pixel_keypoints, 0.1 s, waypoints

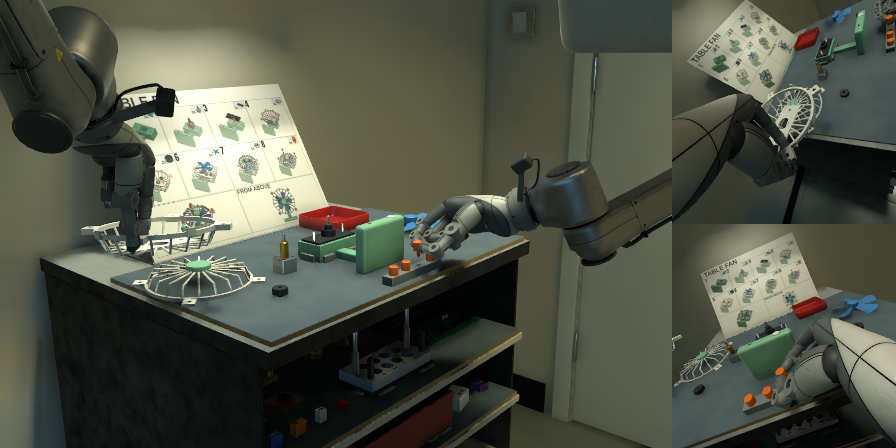R 123 37 1054, -79 61 -10, -34 -29 90, 0, tips 18 41 122, 18 66 124, 7 49 68, -11 46 61. L -233 13 829, 1 97 25, 1 25 -97, 7, tips 16 -34 134, 17 -66 136, 7 -48 67, -11 -47 60. Camera 346, -2 -97 -25

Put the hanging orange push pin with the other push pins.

R643470503584543502579539498t500504498i501496499m500499504r500500501 L293362500300517504304511496t502481494i503521492m500500501r500500500
